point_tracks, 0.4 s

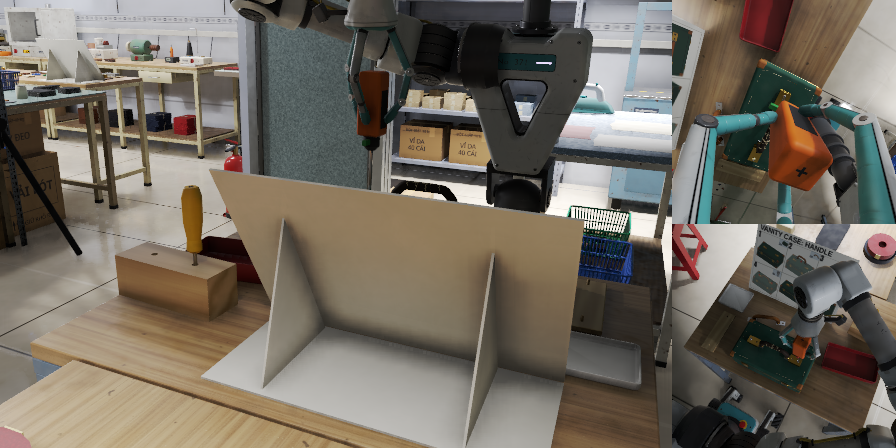R 59 -182 1050, 2 93 38, 49 -34 81, 35, tips 0 -15 197, 25 14 199, -23 14 199. Camera 1222, 1 -95 -32
0: (370.1, 43.1, 1.004)
1: (362.5, 119.3, 1.027)
2: (376.6, 112.9, 1.072)
3: (0.000, -0.015, 0.197)
4: (0.025, 0.014, 0.199)
5: (-0.023, 0.014, 0.199)

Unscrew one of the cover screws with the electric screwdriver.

0: (371.1, 42.4, 1.002)
1: (365.3, 117.9, 1.031)
2: (375.7, 113.2, 1.063)
3: (0.000, 0.009, 0.187)
4: (-0.012, -0.008, 0.183)
5: (0.014, -0.007, 0.183)
